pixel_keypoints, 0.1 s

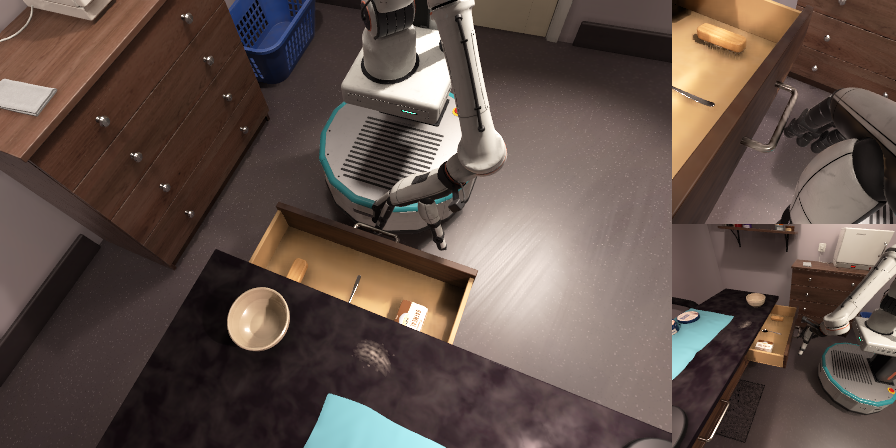R 180 27 1046, 8 74 67, -89 -25 38, 136, tips 21 -15 175, 30 149 177, 6 149 178, -18 150 173, -40 147 146. Camera 980, -14 -45 -88

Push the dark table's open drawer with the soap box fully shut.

R571469491600539492539513492t500500500i500500500m500500500r500500500
